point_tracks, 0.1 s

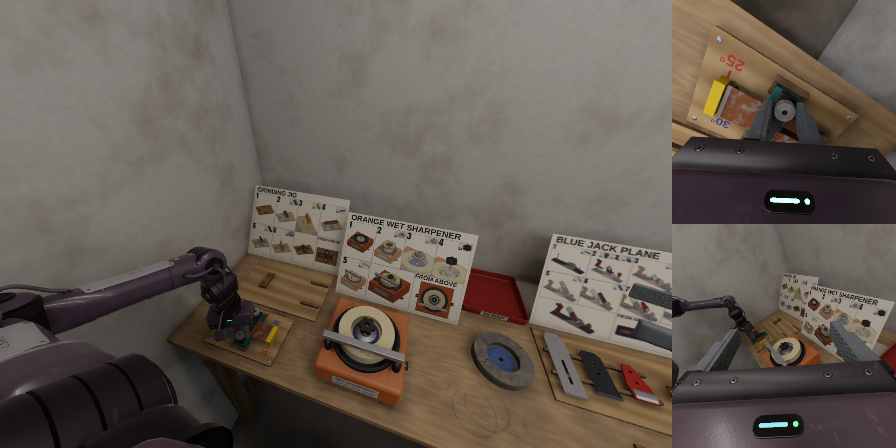R 378 105 292, -67 -27 70, 74 -17 65, 110. L -282 324 709, 1 81 58, -99 8 -11, 28. Base. Camera 724, 0 -81 -58
0: (865.3, 381.9, 0.208)
1: (653.1, 335.1, 0.250)
2: (642.9, 291.2, 0.334)
10: (228.3, 308.4, 0.639)
11: (230.6, 334.3, 0.706)
12: (247.4, 332.1, 0.711)
base: (0.000, 0.000, 0.000)

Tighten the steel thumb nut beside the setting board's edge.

0: (865.3, 382.1, 0.208)
1: (653.1, 335.2, 0.250)
2: (643.0, 291.2, 0.334)
10: (228.2, 308.4, 0.639)
11: (235.4, 333.3, 0.708)
12: (242.2, 333.1, 0.709)
